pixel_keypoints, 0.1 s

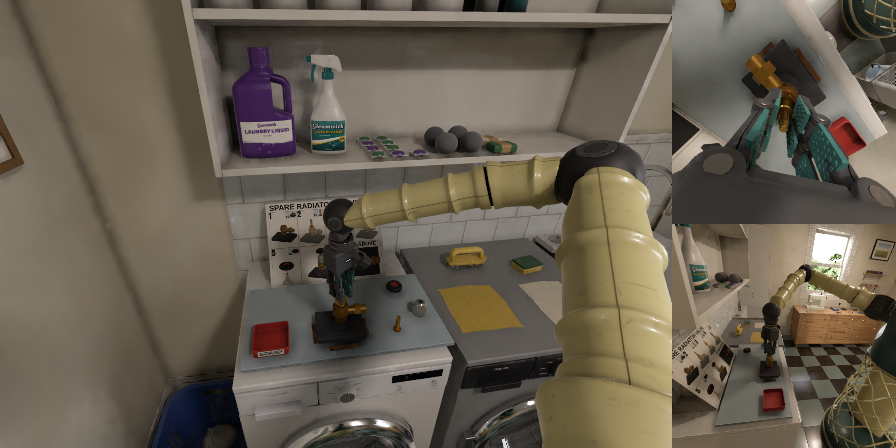R 13 183 879, 1 87 49, -76 32 -57, 19. Camera 760, 0 -87 -49

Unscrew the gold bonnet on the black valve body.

R503539489506591484501596496
